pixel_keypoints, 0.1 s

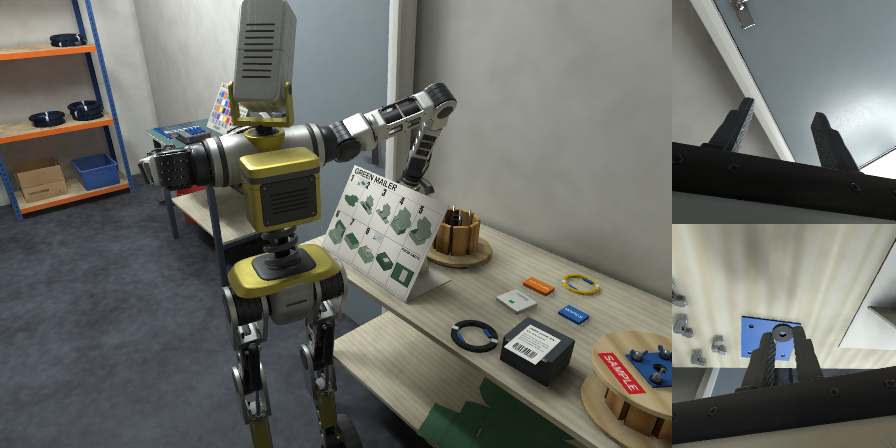R 238 -50 1717, -18 81 56, -56 39 -73, 20. L -147 -348 1599, 58 -39 72, -68 -71 17, 62. Base. Camera 1620, -2 -89 -46

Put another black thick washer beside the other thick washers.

R575434505568474502565477512 B500500500
